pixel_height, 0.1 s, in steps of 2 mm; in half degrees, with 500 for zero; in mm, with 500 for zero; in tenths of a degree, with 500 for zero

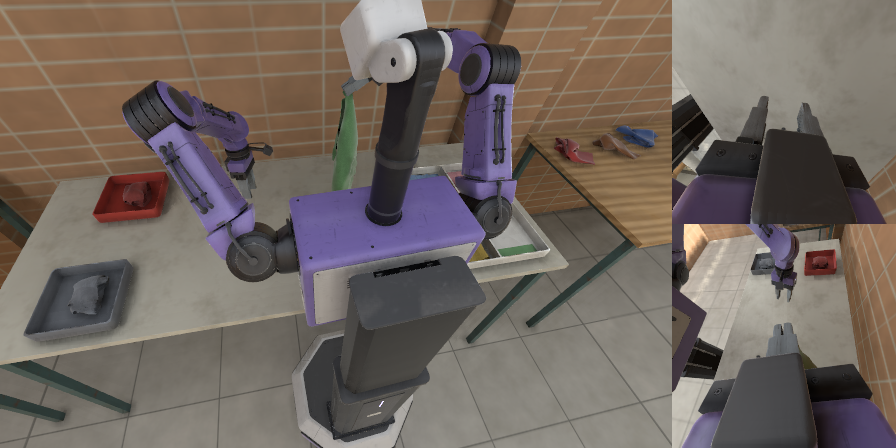R 47 427 883, -80 49 -34, -39 0 92, 2. L -260 702 738, 9 98 -15, 7 15 99, 44. Base. Camera 1667, 2 76 65, 100 -3 0

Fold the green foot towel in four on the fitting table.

R341096623504475493498 L248189482 B500500500
